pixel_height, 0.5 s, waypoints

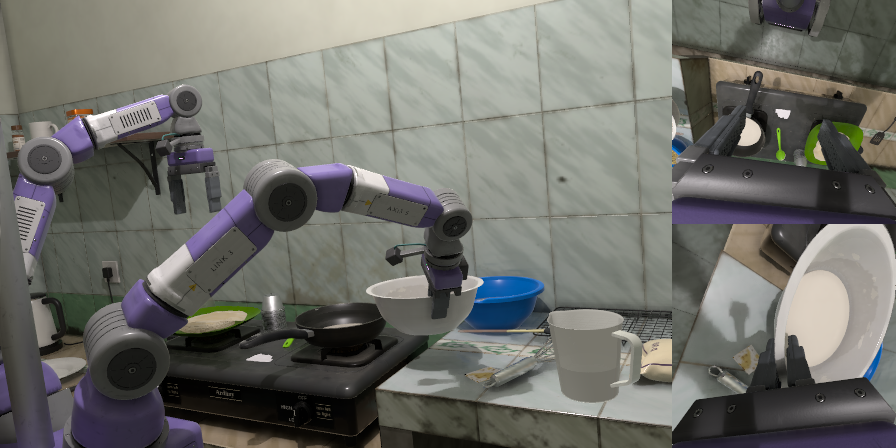R 159 323 1203, -7 86 51, -11 -52 85, 13. L -311 94 1382, 0 100 0, -84 0 54, 94. Camera 459, -1 12 99, 99 11 0

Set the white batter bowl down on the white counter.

R455343069503500500487 L196206366
